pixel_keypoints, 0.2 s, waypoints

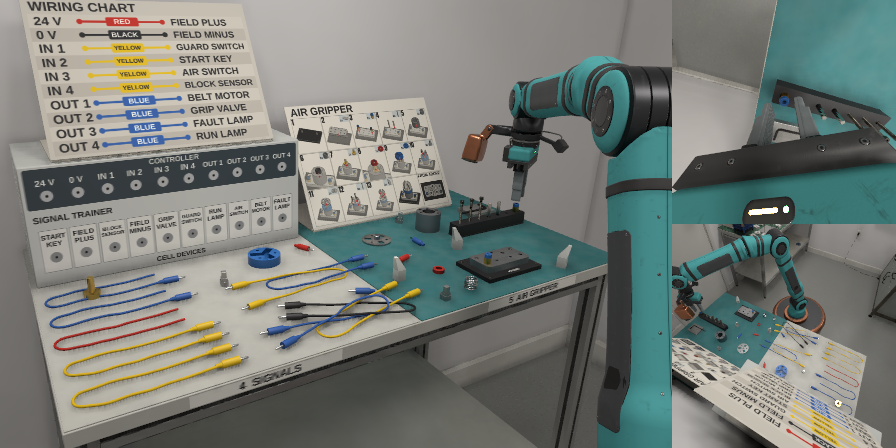R 441 -73 1390, -2 93 36, -49 30 -82, 29. Base. Camera 485, 2 -94 -35

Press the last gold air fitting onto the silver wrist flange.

R687381500682450500677457500 B500500500
